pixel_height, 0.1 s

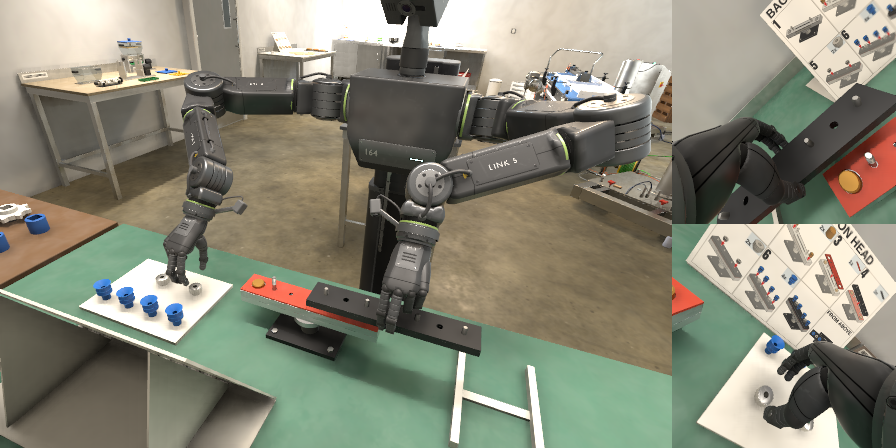R -275 476 599, 0 100 0, -44 0 -90, 41, tips 12 12 104, 20 66 105, 6 66 105, -9 34 55, -18 33 50. L 105 400 422, 0 100 -1, 35 1 94, 44, tips 13 -11 105, 20 -68 105, 5 -68 105, -8 -36 47, -18 -35 43. Base. Camera 537, 2 50 87, 100 -5 0

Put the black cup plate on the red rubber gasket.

R192271062t500500500i500500500m500500500r500500499l500500500 L358291146500500500485t503470492i499515497m500517495r500500500l500500500
